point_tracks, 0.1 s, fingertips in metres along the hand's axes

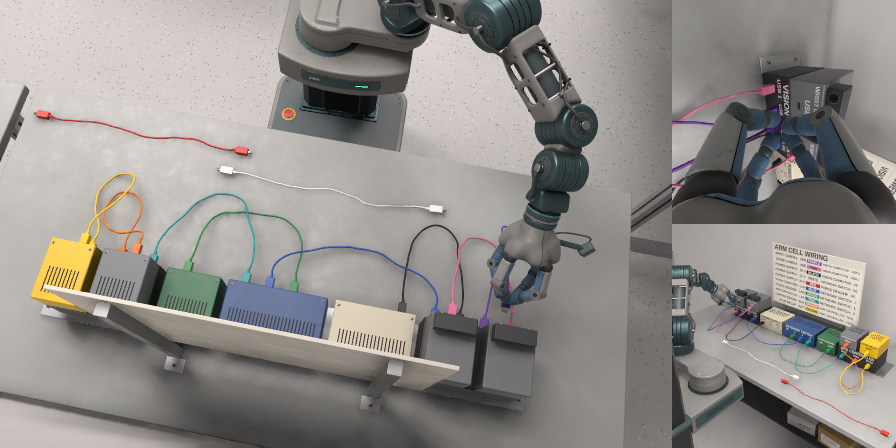R 328 138 1145, -21 88 43, -81 10 -58, 9, tips 0 -19 155, 8 0 151, 0 9 151, -20 0 156. Base. Camera 1248, 1 -34 -94
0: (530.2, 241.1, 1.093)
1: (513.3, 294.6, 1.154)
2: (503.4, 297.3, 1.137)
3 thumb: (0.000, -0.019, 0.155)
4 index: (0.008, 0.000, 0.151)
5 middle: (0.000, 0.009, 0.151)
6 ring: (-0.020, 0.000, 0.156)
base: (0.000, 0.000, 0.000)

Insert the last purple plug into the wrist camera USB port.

0: (528.2, 249.5, 1.091)
1: (512.5, 303.4, 1.149)
2: (506.0, 305.8, 1.137)
3 thumb: (0.000, 0.002, 0.143)
4 index: (-0.012, 0.000, 0.135)
5 middle: (0.000, -0.013, 0.135)
6 ring: (0.015, 0.000, 0.132)
